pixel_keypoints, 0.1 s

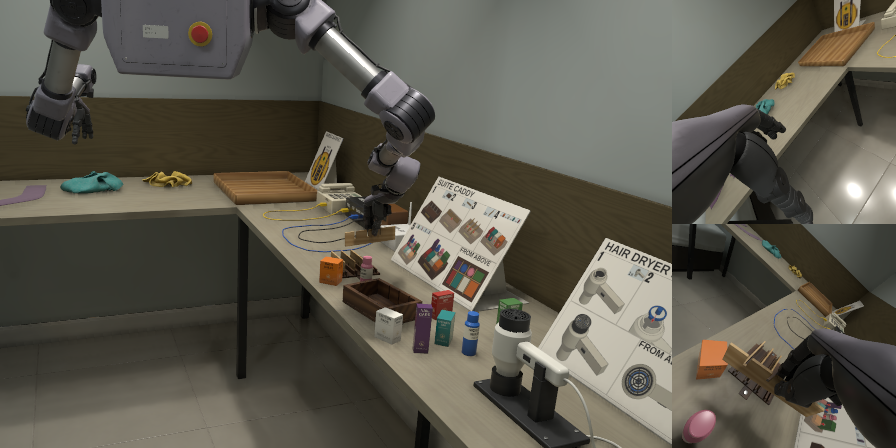R 105 19 1841, -5 95 30, -48 -29 83, 0, tips 14 42 124, 21 55 125, 5 55 125, -12 43 56, -28 40 51. L -787 -267 2020, -5 96 27, 4 28 -96, 96, tips 15 12 123, 26 -105 124, 5 -106 125, -16 -106 122, -40 -102 103. Base. Camera 668, 5 -96 -28

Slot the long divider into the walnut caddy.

R540449492540513491533509493t506534482i499482491m500483490r500500500l500500500 L244311500240374500253366500 B500500500
